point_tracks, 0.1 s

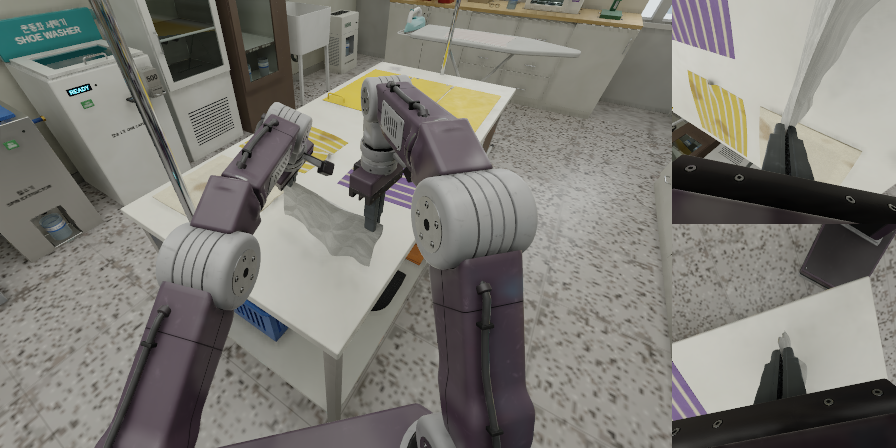R 76 -2 652, 0 72 70, -64 54 -55, 2. L -113 -108 756, -13 18 98, -58 78 -22, 2. Camera 1474, 0 -72 -70
0: (376.5, 175.0, 0.568)
1: (374.2, 219.3, 0.658)
2: (368.2, 225.0, 0.646)
10: (287.7, 160.4, 0.639)
11: (285.7, 182.2, 0.754)
12: (291.2, 175.4, 0.759)

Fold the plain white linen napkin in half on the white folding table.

0: (376.5, 175.0, 0.569)
1: (374.1, 219.6, 0.658)
2: (368.4, 224.9, 0.646)
10: (287.8, 160.6, 0.640)
11: (285.8, 182.2, 0.754)
12: (291.2, 175.7, 0.759)
